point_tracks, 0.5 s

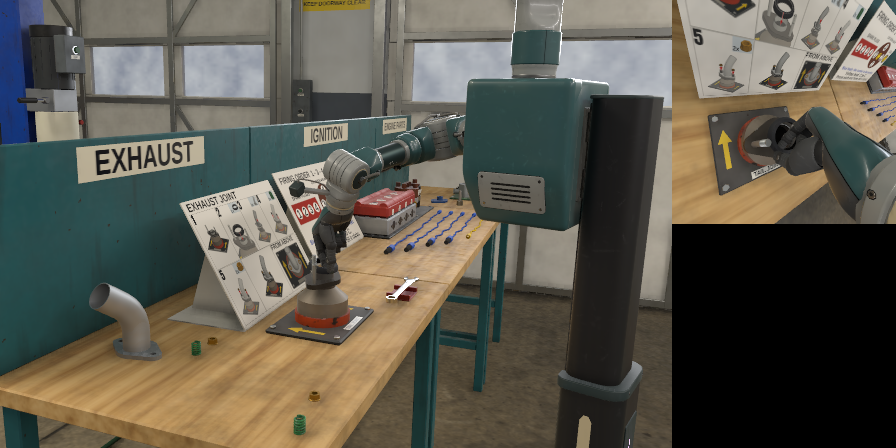R -16 92 1333, 9 100 3, -39 1 92, 0, tips 16 37 124, 17 54 124, 7 45 63, -10 43 56, -22 42 51. Base. Camera 491, 2 -98 -20
0: (322.3, 210.1, 1.330)
1: (329.4, 266.2, 1.324)
2: (325.8, 265.7, 1.342)
3: (0.016, 0.037, 0.124)
4: (0.017, 0.054, 0.124)
5: (0.007, 0.045, 0.063)
6: (-0.010, 0.043, 0.056)
7: (-0.022, 0.042, 0.051)
base: (0.000, 0.000, 0.000)

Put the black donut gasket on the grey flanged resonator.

0: (322.4, 209.3, 1.329)
1: (329.8, 265.4, 1.323)
2: (326.1, 264.9, 1.342)
3: (0.016, 0.046, 0.122)
4: (0.018, 0.048, 0.123)
6: (-0.010, 0.042, 0.056)
7: (-0.021, 0.041, 0.051)
